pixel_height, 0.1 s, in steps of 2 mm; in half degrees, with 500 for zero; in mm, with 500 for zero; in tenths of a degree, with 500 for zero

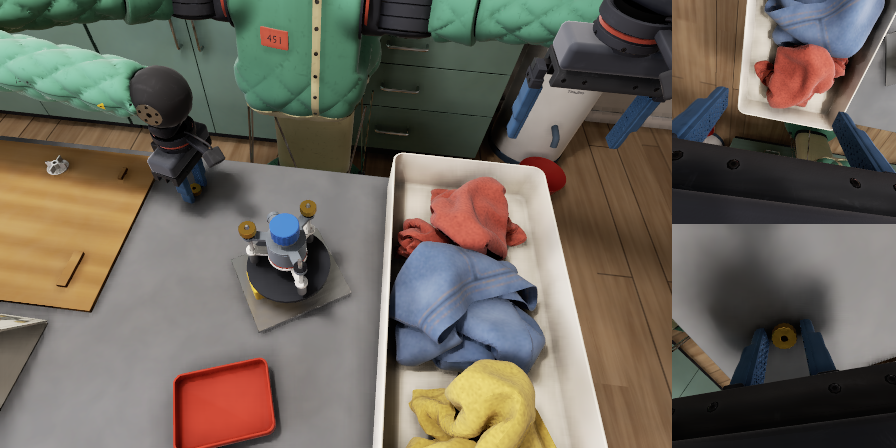R -246 616 506, -1 100 0, -34 -1 -94, 34. L 287 338 379, 0 100 0, -99 0 11, 110. Base. Camera 1470, 3 82 57, 100 -3 0

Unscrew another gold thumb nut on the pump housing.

R193186429500500500500 L565130566 B500500500
